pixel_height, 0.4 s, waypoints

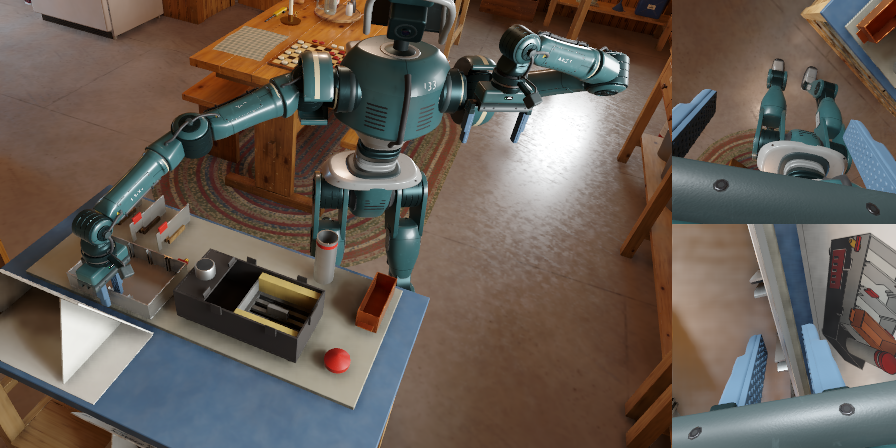R -431 960 809, 0 100 0, -37 0 -93, 32. L 396 582 1008, 0 100 0, -99 0 -14, 110. Base. Camera 1000, 6 65 76, 100 -9 0

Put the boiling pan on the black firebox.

R111294041500500500468 B500500500
